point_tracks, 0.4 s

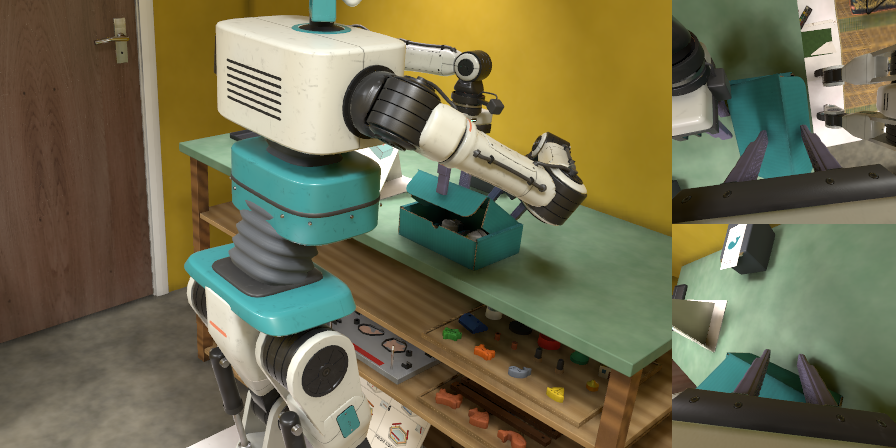R 367 -18 1761, -26 50 82, 59 76 -27, 50. L 253 -81 1652, -10 93 35, -76 16 -63, 60. Base. Camera 722, 4 -92 -40
0: (518.6, 186.8, 1.663)
1: (484.7, 203.8, 1.771)
2: (504.5, 226.7, 1.752)
10: (461.3, 131.2, 1.610)
11: (439.9, 187.7, 1.627)
12: (464.7, 183.0, 1.677)
base: (0.000, 0.000, 0.000)

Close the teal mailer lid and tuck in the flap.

0: (518.7, 186.9, 1.663)
1: (484.8, 203.9, 1.771)
2: (504.5, 226.8, 1.752)
10: (453.4, 136.7, 1.600)
11: (441.6, 193.6, 1.638)
12: (463.2, 183.5, 1.676)
